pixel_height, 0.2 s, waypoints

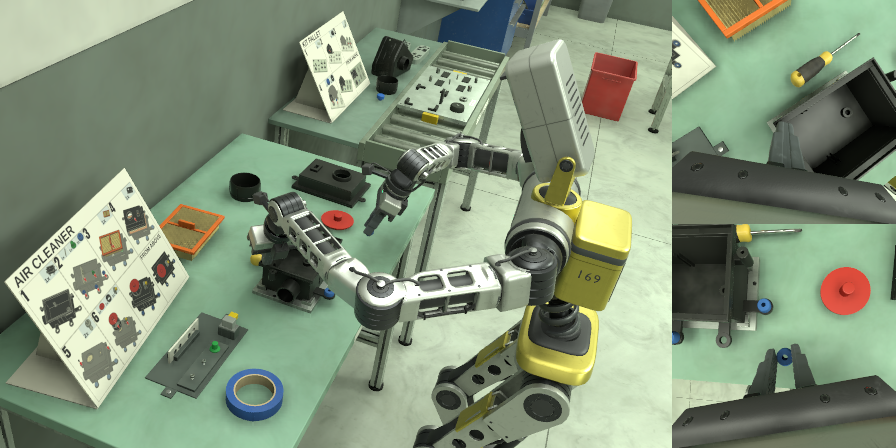R 196 986 1460, -37 93 4, 11 0 99, 21. L -47 975 1278, -17 91 38, 92 1 40, 0. Base. Camera 1075, 6 56 83, 99 -11 0

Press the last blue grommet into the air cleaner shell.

R362234097499488500480 L266261091499500499501 B500500500
